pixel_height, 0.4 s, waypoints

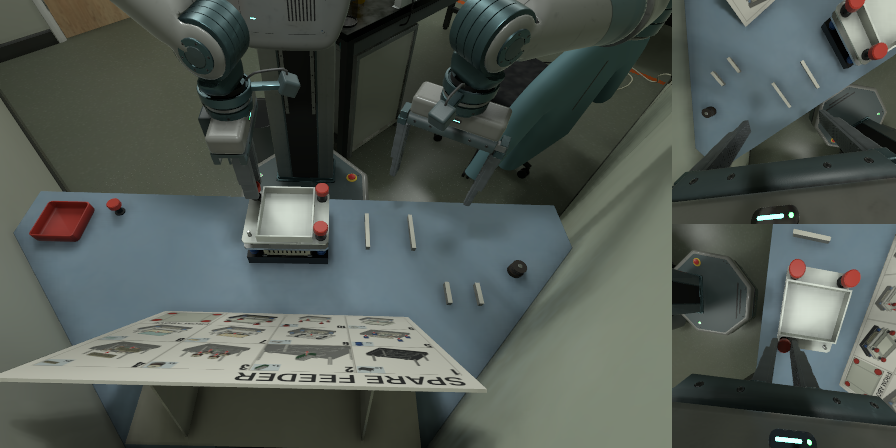R -140 466 396, 0 100 0, 1 0 -100, 23. L 180 450 398, 0 100 0, -88 0 47, 128. Base. Camera 578, 2 83 56, 100 -2 0

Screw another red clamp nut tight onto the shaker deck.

R251184113500458500512 L430180128 B500500500
